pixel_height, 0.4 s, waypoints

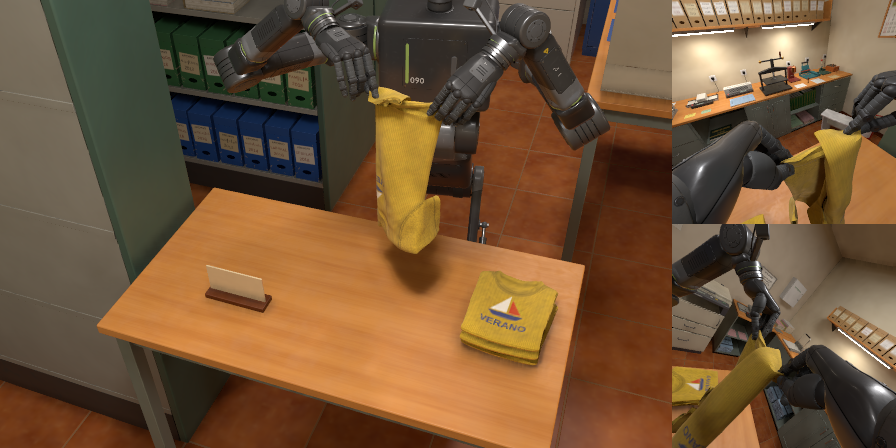R 21 722 1286, 24 91 -35, 49 -42 -76, 0, tips 21 59 118, 24 73 130, 5 35 119, -12 47 122, -28 49 110. L 160 732 1218, -50 84 20, 50 10 86, 0, tips 16 -41 124, 22 -54 127, 4 -47 126, -12 -47 122, -28 -49 109. Base. Camera 1260, -3 64 77, 100 5 0

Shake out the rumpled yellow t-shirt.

R353095538500506501500t500524482i494451482m500500499r500501500l500500500 L434108534488485491501t505457472i496530485m501513492r500500500l500499500
